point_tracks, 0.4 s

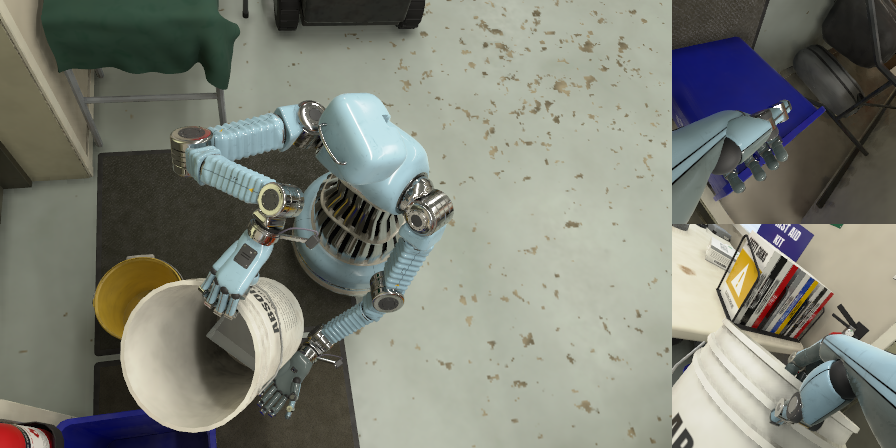R -204 159 1156, -11 44 89, -57 70 -42, 1, tips 17 79 124, 24 99 128, 7 94 129, -11 100 122, -27 113 106. L -166 498 1572, -23 3 -97, 58 -80 -16, 0, tips 66 -133 67, 25 -123 113, 5 -129 120, -14 -121 115, -33 -106 98. Camera 2078, 14 -39 -91
0: (234.3, 278.8, 1.049)
1: (240.2, 295.4, 1.161)
2: (233.7, 303.0, 1.152)
3: (0.017, 0.079, 0.124)
4: (0.024, 0.099, 0.128)
5: (0.007, 0.094, 0.129)
6: (-0.011, 0.100, 0.122)
7: (-0.027, 0.113, 0.106)
10: (289.2, 385.6, 1.689)
11: (278.2, 396.2, 1.571)
12: (274.2, 401.5, 1.574)
13: (0.066, -0.133, 0.067)
14: (0.025, -0.123, 0.113)
15: (0.005, -0.129, 0.120)
16: (-0.014, -0.121, 0.115)
17: (-0.033, -0.106, 0.098)

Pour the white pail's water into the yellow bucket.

0: (240.8, 277.3, 1.032)
1: (245.7, 294.9, 1.142)
2: (239.2, 302.1, 1.134)
3: (0.017, 0.090, 0.120)
4: (0.023, 0.090, 0.124)
5: (0.006, 0.087, 0.125)
6: (-0.011, 0.099, 0.121)
10: (271.7, 370.6, 1.684)
11: (259.2, 378.6, 1.566)
12: (255.0, 383.8, 1.568)
13: (0.066, -0.133, 0.068)
14: (0.025, -0.124, 0.113)
17: (-0.033, -0.105, 0.098)
